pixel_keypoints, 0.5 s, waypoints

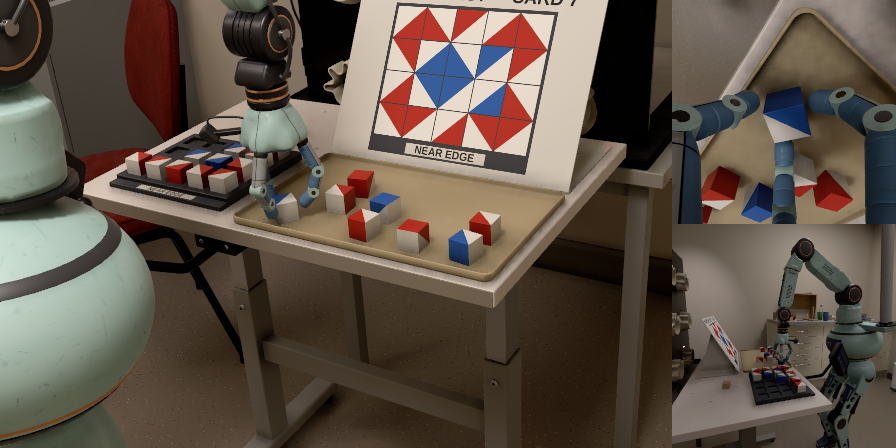R -78 -34 1321, 10 89 45, 45 -45 77, 45, tips 0 -30 147, 27 15 146, -27 16 146. Base. Camera 1312, -9 -89 -45

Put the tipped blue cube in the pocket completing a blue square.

R435349500439472507453455493t500506500i493496500m504498500 B499500500
